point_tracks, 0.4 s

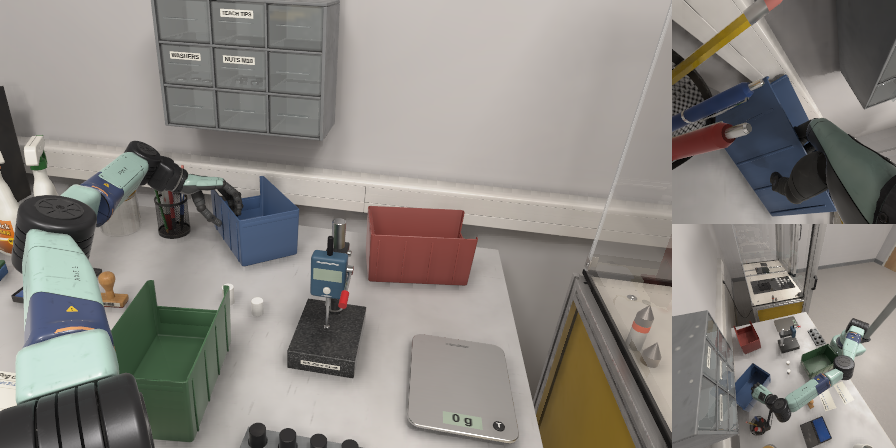R -273 -17 1207, 42 85 32, 70 -53 49, 29, tips 16 27 123, 21 71 125, 4 72 125, -12 73 122, -27 75 109. Camera 632, 4 -89 -46
0: (198.7, 172.8, 1.168)
1: (215.4, 221.3, 1.195)
2: (231.6, 210.9, 1.219)
3: (0.016, 0.027, 0.123)
4: (0.021, 0.071, 0.125)
5: (0.004, 0.072, 0.125)
6: (-0.012, 0.073, 0.122)
7: (-0.027, 0.075, 0.109)

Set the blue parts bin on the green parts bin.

0: (198.7, 172.8, 1.168)
1: (215.7, 221.2, 1.195)
2: (231.4, 211.0, 1.219)
3: (0.015, 0.026, 0.125)
4: (0.021, 0.068, 0.126)
5: (0.004, 0.068, 0.125)
6: (-0.012, 0.067, 0.122)
7: (-0.027, 0.070, 0.109)
